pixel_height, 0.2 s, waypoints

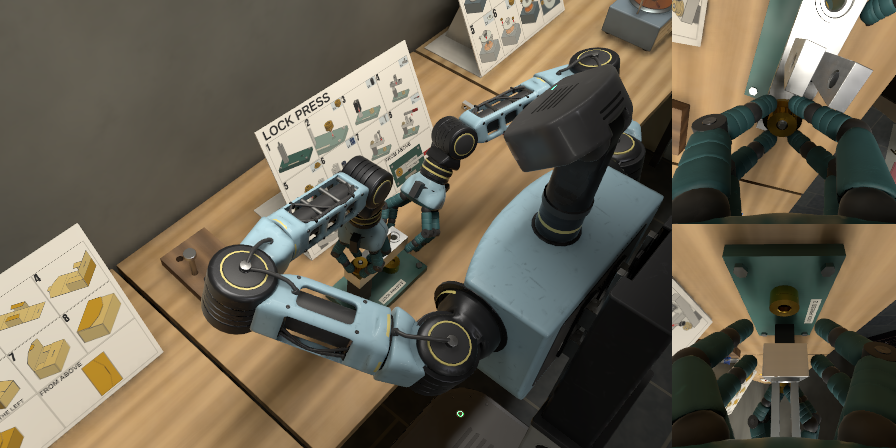R 128 1062 833, -43 77 -47, 74 0 -68, 51, tips 19 -33 131, 19 34 131, -19 34 131, -19 -34 131. L 47 1024 742, 0 100 0, 93 0 -37, 9, tips 19 11 130, 19 -14 131, -19 -14 130, -19 11 131. Base. Camera 1156, 0 78 63, 100 0 0

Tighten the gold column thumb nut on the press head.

R399235093500500500501t500500500i500501500m500500500r500500500 L360263128500500500491t500488495i500518491m500517492r500482491 B500500500
